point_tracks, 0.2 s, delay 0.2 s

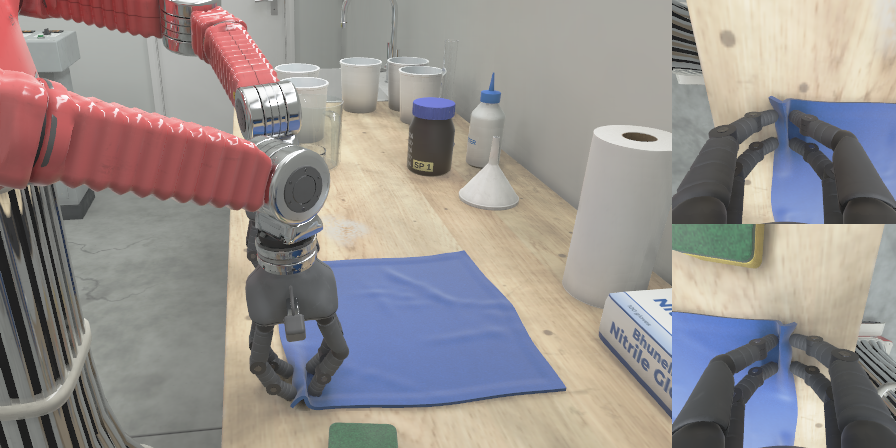R -40 169 654, 6 89 45, -99 12 -11, 12, tips 18 -14 147, 18 14 146, -18 14 146, -18 -15 147. L -75 65 867, 5 89 44, 99 -11 11, 11, tips 18 13 147, 18 -14 146, -18 -14 147, -18 14 147. Camera 1353, 1 -90 -44
0: (289.7, 283.5, 0.601)
1: (313.4, 372.6, 0.656)
2: (285.3, 376.7, 0.653)
3: (0.018, -0.014, 0.147)
4: (0.018, 0.014, 0.146)
5: (-0.018, 0.014, 0.146)
6: (-0.018, -0.015, 0.147)
10: (275.9, 192.2, 0.814)
11: (294.3, 265.6, 0.868)
12: (273.5, 268.2, 0.865)
13: (0.018, 0.013, 0.147)
14: (0.018, -0.014, 0.146)
15: (-0.018, -0.014, 0.147)
16: (-0.018, 0.014, 0.147)

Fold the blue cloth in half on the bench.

0: (288.9, 286.9, 0.601)
1: (307.0, 376.5, 0.656)
2: (289.2, 379.0, 0.654)
3: (0.018, -0.005, 0.147)
4: (0.018, 0.007, 0.147)
5: (-0.018, 0.008, 0.147)
6: (-0.018, -0.008, 0.147)
10: (276.0, 193.0, 0.814)
11: (290.5, 266.8, 0.868)
12: (277.0, 268.4, 0.866)
13: (0.018, 0.003, 0.146)
14: (0.018, -0.007, 0.147)
15: (-0.018, -0.006, 0.146)
16: (-0.018, 0.006, 0.146)
